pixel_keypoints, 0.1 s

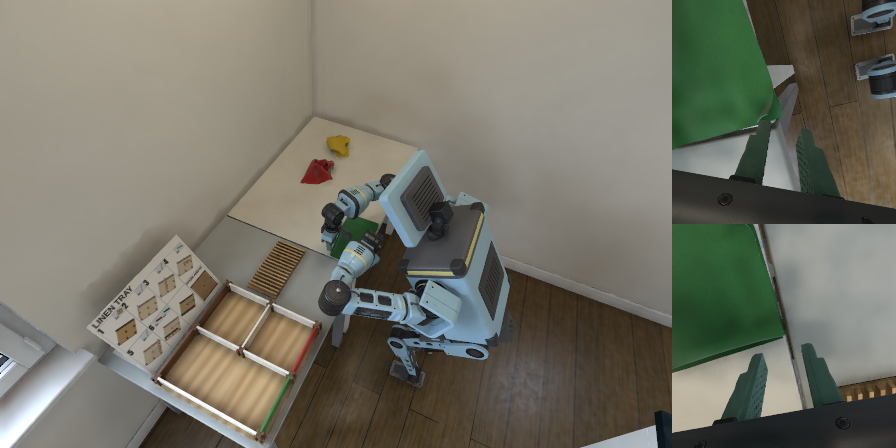R -20 93 1613, -4 64 77, -42 69 -60, 34. L 121 176 1608, -8 52 85, 59 71 -37, 26. Base. Camera 2191, 4 -64 -77

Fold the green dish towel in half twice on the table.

R495504500 L529531493530559489521545494
